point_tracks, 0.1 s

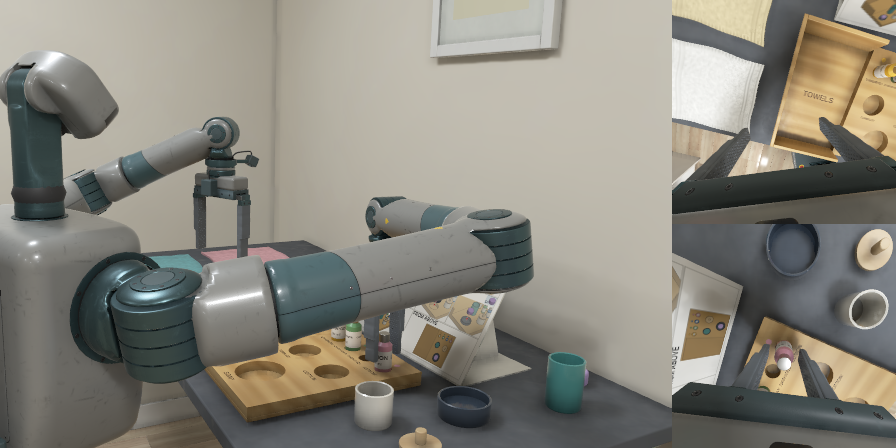R 90 240 1232, -3 98 18, -72 10 -68, 54. L -261 54 1479, -3 98 18, 78 14 -61, 128. Base. Camera 1324, 3 -98 -18
0: (385.0, 288.3, 1.210)
1: (395.3, 344.9, 1.257)
2: (369.0, 354.1, 1.207)
10: (220.1, 194.3, 1.457)
11: (242.8, 251.9, 1.434)
12: (198.8, 241.6, 1.524)
base: (0.000, 0.000, 0.000)

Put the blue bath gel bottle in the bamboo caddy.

0: (385.9, 276.4, 1.206)
1: (396.1, 333.7, 1.252)
2: (369.8, 342.4, 1.202)
